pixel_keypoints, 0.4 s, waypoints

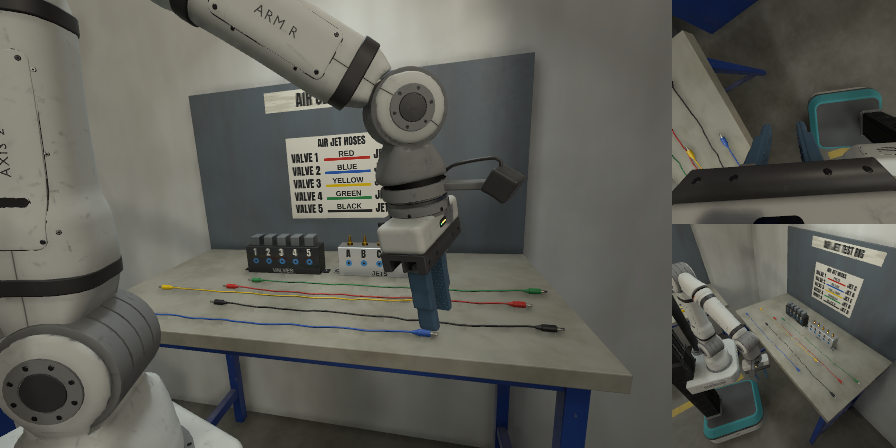R 115 98 383, 22 94 26, -57 34 -75, 32. Base. Camera 370, -6 -98 -21

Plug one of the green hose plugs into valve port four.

R542463735576560713580584711
